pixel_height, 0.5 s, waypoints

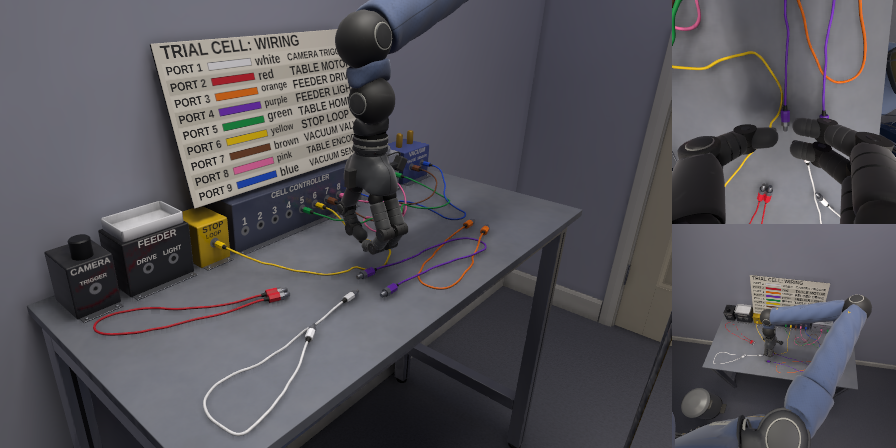R 60 437 874, 0 100 1, 58 1 -81, 14, tips 0 -18 157, 15 19 159, -15 18 159. Camera 505, 0 41 91, 100 0 0

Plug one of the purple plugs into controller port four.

R391233071500512501498t500500501i500498500m500499501
